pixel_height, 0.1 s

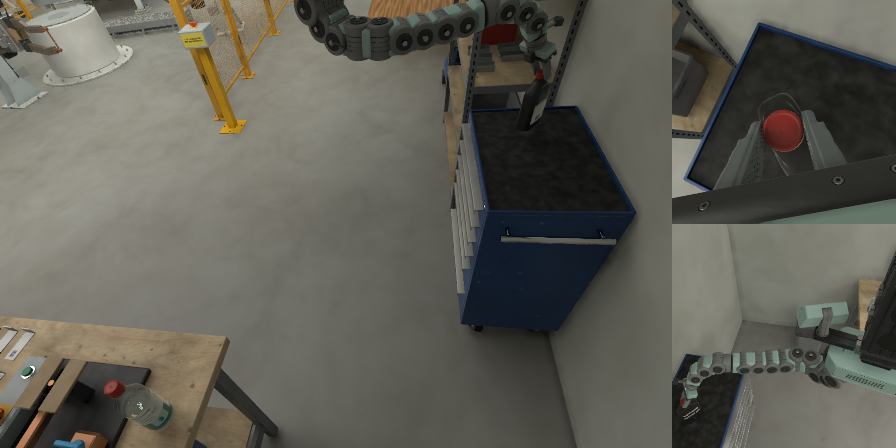R 677 696 1320, 43 88 21, 44 0 -90, 39. Base. Camera 976, -10 73 68, 99 14 0

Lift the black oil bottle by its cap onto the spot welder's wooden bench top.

R542071283500500499462 B500500500
